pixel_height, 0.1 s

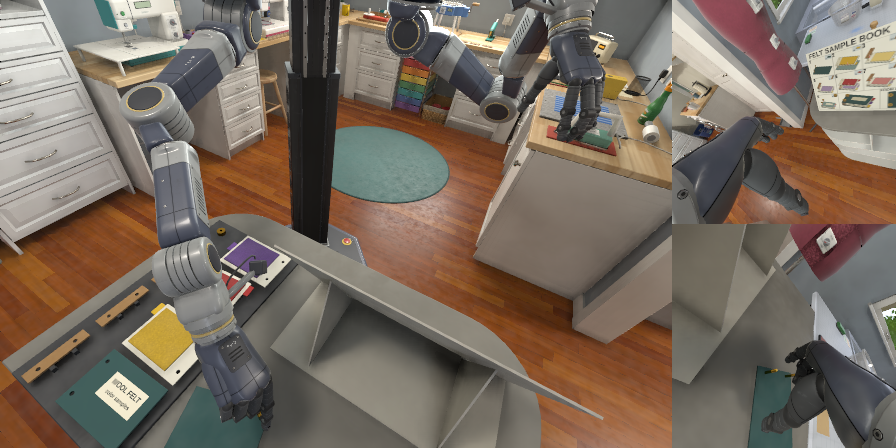R -108 538 157, -15 97 -19, 78 0 -62, 62, tips 15 -5 124, 16 99 126, 6 44 74, -10 40 66, -21 39 59. L 408 221 550, 0 100 0, -21 0 98, 96, tips 15 12 123, 21 -106 124, 4 -106 125, -13 -107 122, -28 -104 102. Base. Camera 597, 5 69 73, 100 -7 0

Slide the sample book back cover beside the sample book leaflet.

R243398057500500500499t500499501i500500500m500500500r500500500l500500500 L542118377500500500500 B500500500
